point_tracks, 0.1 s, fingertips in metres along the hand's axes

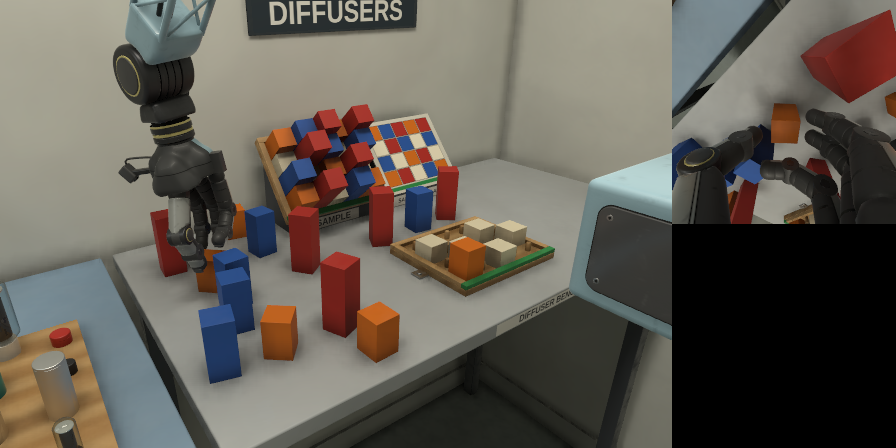R -208 35 801, 17 90 39, 16 -42 89, 57, tips 0 -41 176, 30 37 178, 0 39 178, -30 -17 149. Base. Camera 1286, -2 -92 -40
0: (185.5, 175.0, 0.753)
1: (197.0, 256.0, 0.766)
2: (215.5, 234.3, 0.835)
3 thumb: (0.000, -0.041, 0.176)
4 index: (0.030, 0.037, 0.178)
5 middle: (0.000, 0.039, 0.178)
6 ring: (-0.030, -0.017, 0.149)
base: (0.000, 0.000, 0.000)

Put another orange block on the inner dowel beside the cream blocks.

0: (188.3, 183.2, 0.759)
1: (199.4, 263.6, 0.772)
2: (217.5, 241.3, 0.841)
4 index: (0.030, 0.036, 0.178)
6 ring: (-0.030, -0.018, 0.149)
